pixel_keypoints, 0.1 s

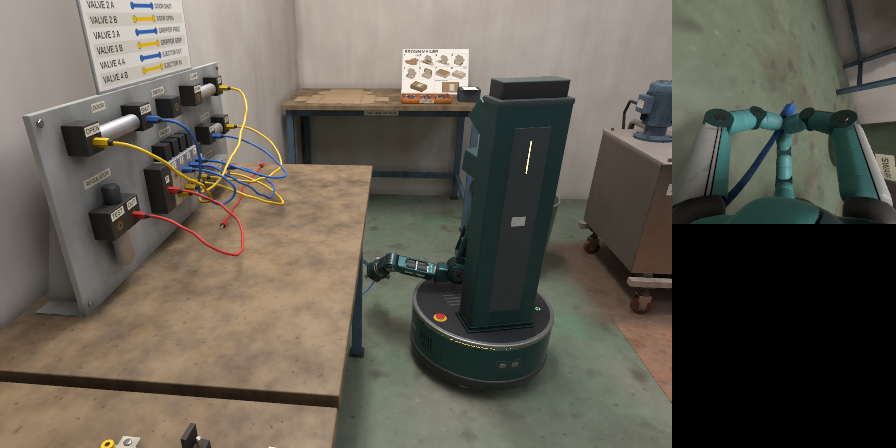R 192 213 2124, 10 10 99, 88 -47 -5, 3, tips 0 -11 137, 6 4 134, -9 5 137. Base. Camera 1290, -2 -91 -42

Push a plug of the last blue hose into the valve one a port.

R540563497539564497542562497t500503497i498498499m507496496
